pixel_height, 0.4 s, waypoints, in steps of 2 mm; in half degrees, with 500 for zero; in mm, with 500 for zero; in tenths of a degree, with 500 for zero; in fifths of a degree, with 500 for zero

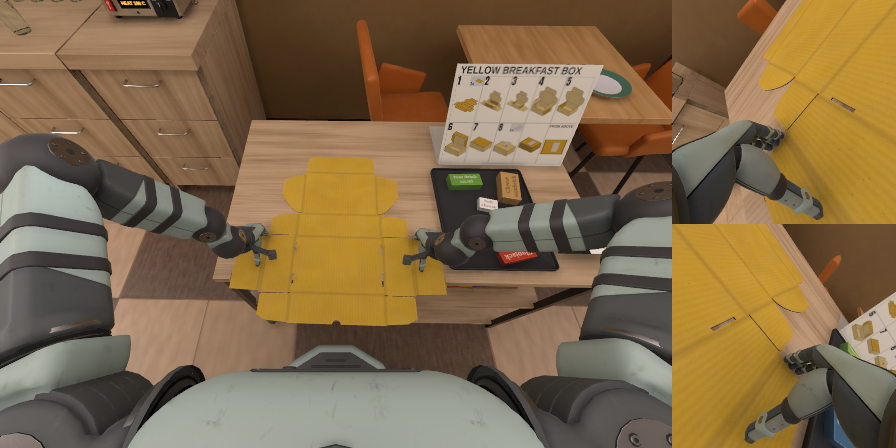R 232 708 316, 0 99 -12, 3 12 99, 81, tips 13 -10 103, 18 89 104, 3 90 105, -11 90 102. L -211 709 331, 0 99 -12, -2 -12 -99, 81, tips 13 10 103, 18 -89 104, 3 -89 105, -11 -90 102. Base. Head 0 60. Camera 1467, 0 87 50, 100 0 0

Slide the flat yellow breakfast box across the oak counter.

R415254394500482503500t500500500i500499500m500500500 L257238393506495490500t500500500i500500500m500500500 B500500500
